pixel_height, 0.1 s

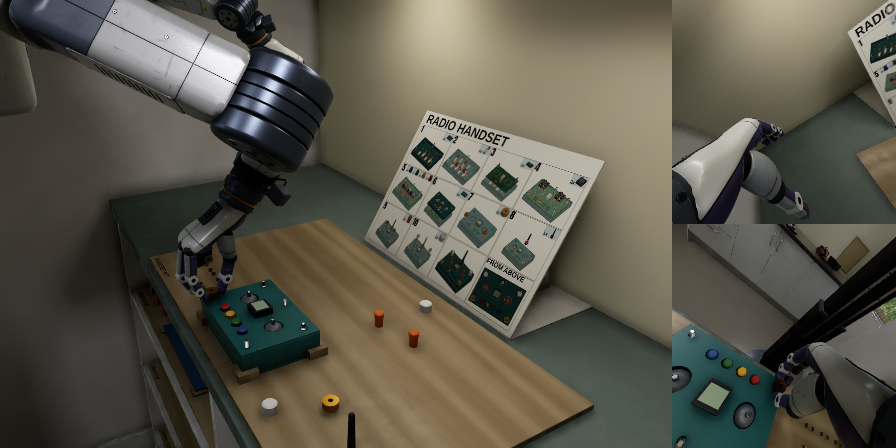R -197 442 774, 0 100 -1, -87 0 -49, 14, tips 14 32 124, 24 62 125, 6 60 125, -10 40 59, -21 39 54. L -108 241 1271, 0 100 0, -82 0 -57, 96, tips 15 12 123, 21 -106 124, 4 -106 125, -13 -106 122, -28 -104 102. Base. Camera 509, 0 39 92, 100 0 0

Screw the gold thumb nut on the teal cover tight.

R210288067501559500487t502513496i499495498m500495498r500501498l500501499 L287099268t500500500i500500500 B500500500
